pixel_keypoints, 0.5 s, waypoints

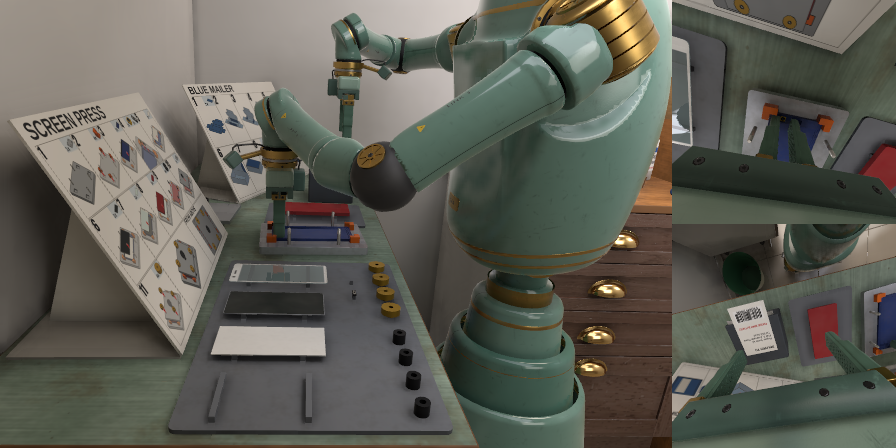R 21 -221 1169, -5 95 31, 5 31 -95, 110. L -106 9 928, -5 95 31, -11 -31 94, 13. Base. Camera 334, 5 -95 -31

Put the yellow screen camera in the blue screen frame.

R511279500 L443413500443505497443511503 B500500500
